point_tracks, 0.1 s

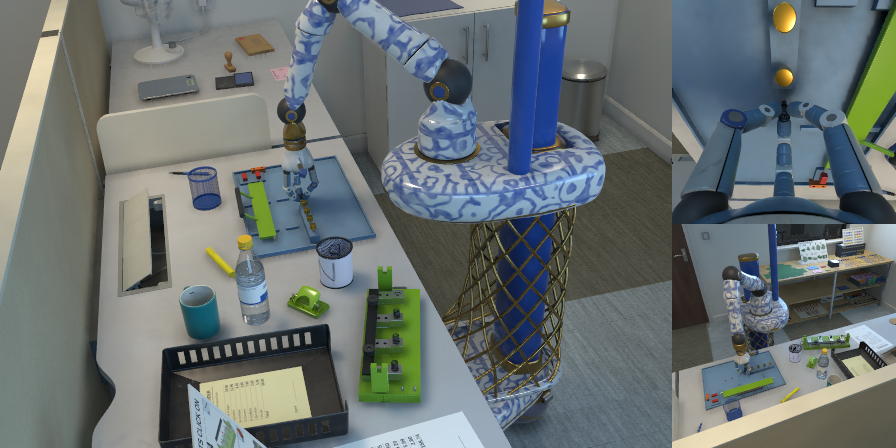R -96 -80 2105, 7 84 54, -96 -10 28, 10, tips 0 -12 147, 11 6 147, -12 7 148. Base. Camera 1106, -6 -84 -54
0: (295.5, 154.9, 2.040)
1: (304.9, 194.3, 2.101)
2: (294.6, 193.3, 2.109)
3: (0.000, -0.012, 0.147)
4: (0.011, 0.006, 0.147)
5: (-0.012, 0.007, 0.148)
base: (0.000, 0.000, 0.000)

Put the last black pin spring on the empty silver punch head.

0: (295.0, 150.6, 2.033)
1: (302.8, 190.1, 2.096)
2: (295.9, 189.4, 2.101)
3: (0.000, -0.007, 0.145)
4: (0.006, 0.004, 0.145)
5: (-0.006, 0.003, 0.144)
